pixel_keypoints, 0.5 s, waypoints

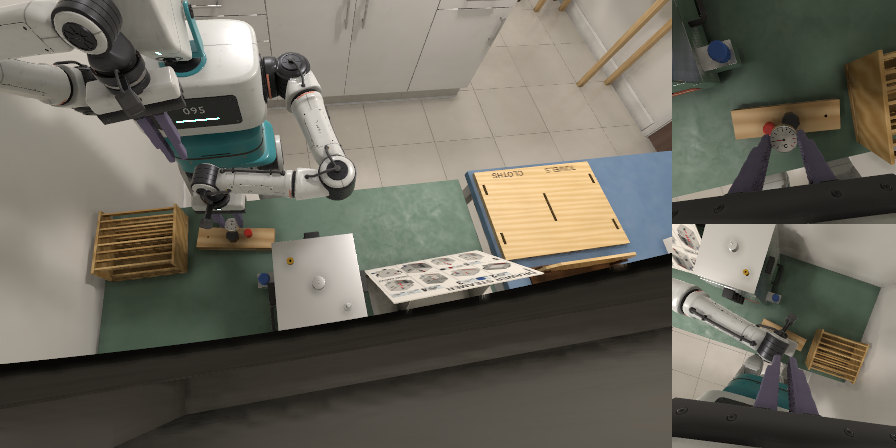R -320 -142 638, -2 45 89, -95 28 -16, 12. L -319 -3 978, -8 38 92, -100 2 -10, 43. Base. Camera 1056, 8 -39 -92

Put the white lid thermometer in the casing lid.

R309323500348390500332396500 L430466487426493488443491489
